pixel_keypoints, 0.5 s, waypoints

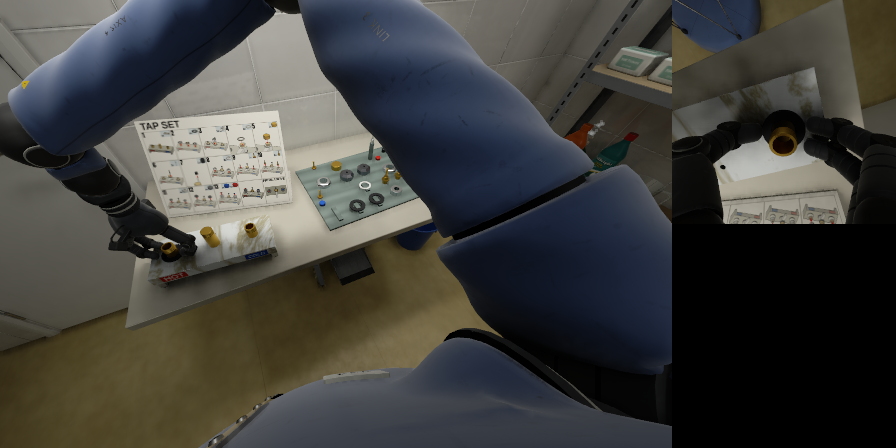R -441 77 620, 0 63 78, -100 -2 1, 50, tips 0 -37 163, 15 35 160, -15 36 161. Base. Camera 592, 0 -64 -77

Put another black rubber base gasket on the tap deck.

R300471439346520447316519447t500500498i500502503m500501503 B500500500
